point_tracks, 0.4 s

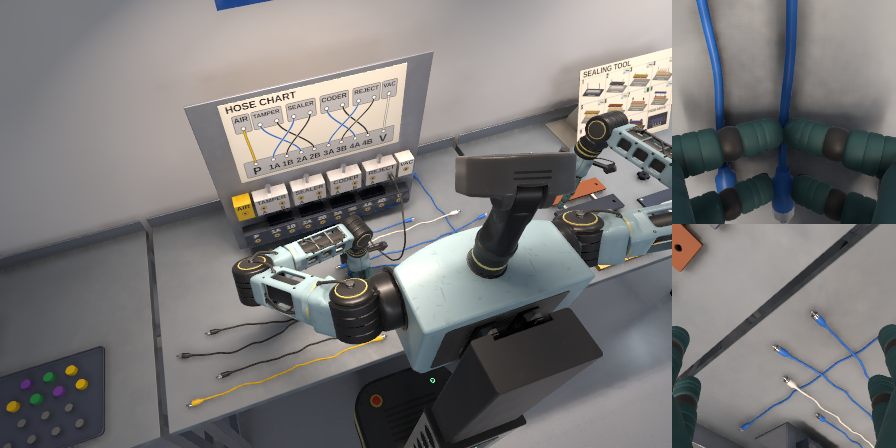R 624 -110 1171, -10 56 82, -37 75 -55, 112, tips 19 -66 131, 19 66 131, -19 66 131, -19 -66 131. L 66 151 1269, 6 59 80, 30 76 -58, 0, tips 19 7 108, 19 -8 108, -19 -12 108, -19 11 107. Base. Camera 1115, -4 -60 -80
0: (580.6, 154.9, 1.072)
1: (557.3, 168.6, 1.207)
2: (553.6, 201.0, 1.135)
3: (0.019, -0.066, 0.131)
4: (0.019, 0.066, 0.131)
5: (-0.019, 0.066, 0.131)
6: (-0.019, -0.066, 0.131)
10: (356.0, 251.3, 1.173)
11: (357.6, 275.1, 1.263)
12: (355.5, 269.7, 1.275)
13: (0.019, 0.007, 0.108)
14: (0.019, -0.008, 0.108)
15: (-0.019, -0.012, 0.108)
16: (-0.019, 0.011, 0.107)
base: (0.000, 0.000, 0.000)

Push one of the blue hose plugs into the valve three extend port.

0: (580.8, 155.0, 1.072)
1: (557.4, 168.7, 1.207)
2: (553.7, 201.1, 1.135)
10: (346.3, 248.6, 1.137)
11: (347.4, 269.2, 1.236)
12: (348.3, 263.0, 1.246)
13: (0.019, -0.002, 0.101)
14: (0.019, 0.005, 0.098)
15: (-0.019, -0.001, 0.100)
16: (-0.019, 0.001, 0.099)
